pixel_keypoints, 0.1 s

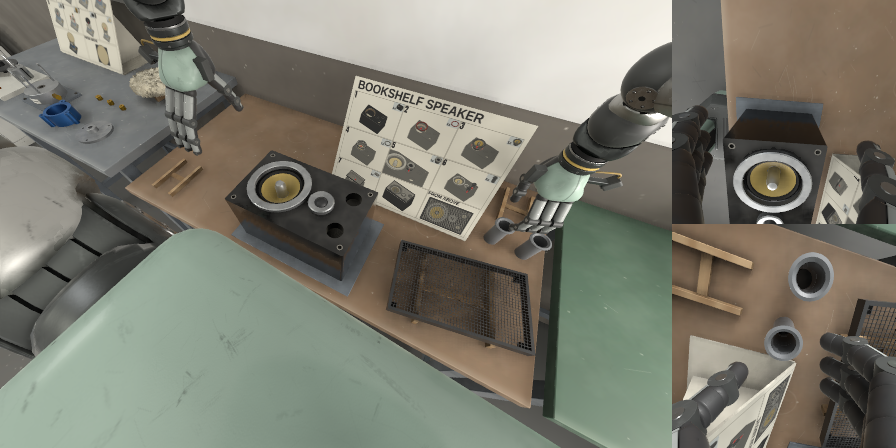R 421 -29 551, 0 53 85, -13 84 -52, 64, tips 0 -42 145, 23 40 147, 0 40 147, -23 40 146. L -259 -214 514, 0 53 85, 47 -75 47, 126, tips 0 76 145, 23 -74 147, 0 -74 147, -23 -74 146. Base. Camera 588, 0 -52 -85

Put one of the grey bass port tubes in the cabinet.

R724425504677457506688505500t500500500i500500500m500500500r500500500 L348255500t500500500i500499500m500500500r500500500 B500500500
